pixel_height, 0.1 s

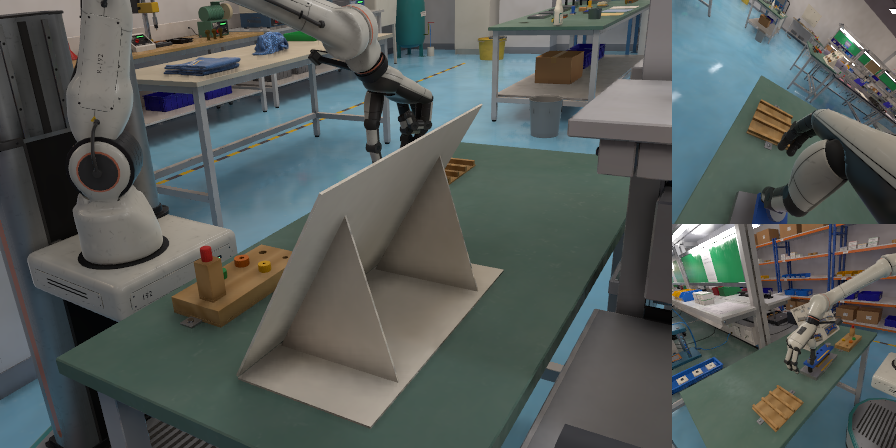R 98 364 1287, 0 100 1, 72 -1 69, 72, tips 27 19 177, 34 112 178, 9 112 178, -14 57 94, -31 56 84. Base. Camera 465, -3 37 93, 100 7 0

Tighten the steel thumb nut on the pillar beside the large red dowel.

R402150102500499499492t494507500i500500500m500500500l500500500 B500500500
